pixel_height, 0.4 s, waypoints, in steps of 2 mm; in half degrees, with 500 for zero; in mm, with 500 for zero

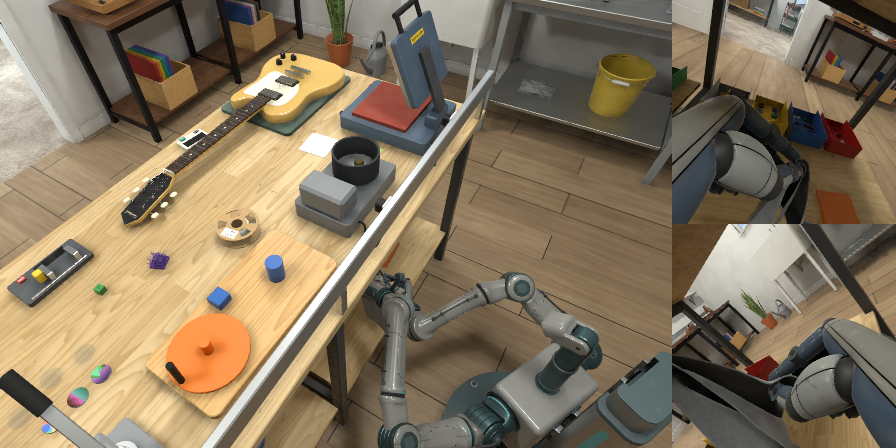R 123 1294 866, -80 14 58, 59 0 81, 0, tips 17 45 122, 24 57 122, 6 50 124, -8 29 64, -17 31 56. L 74 1195 830, 21 50 84, 97 -1 -24, 0, tips 17 -40 123, 24 -53 121, 6 -46 122, -8 -28 64, -17 -31 57. Camera 1782, -3 75 66, 100 4 0

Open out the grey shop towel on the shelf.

R388272254504482487500t504536475i497484494m497477485r500499500l501500501 L370272290506501499501t504459473i495518491m497518487r500500499l501500501
